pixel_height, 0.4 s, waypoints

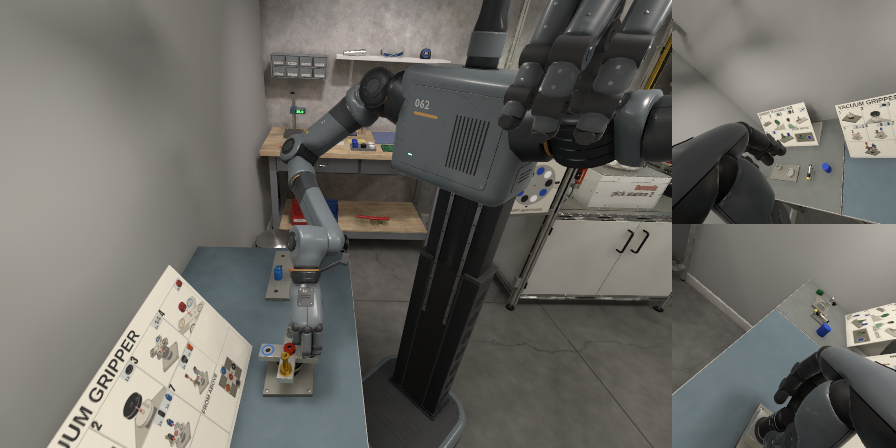R -27 587 475, -1 100 0, 6 0 -100, 29, tips 17 24 123, 26 69 124, 6 69 124, -13 40 66. L 178 41 263, 0 100 0, 74 0 67, 96, tips 17 13 122, 29 -106 123, 6 -107 125, -18 -107 121. Base. Camera 700, 2 51 86, 100 -4 0

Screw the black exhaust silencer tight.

R310340114500427498501t500500500i499499500m500499500r500500500 L560105659 B500500500
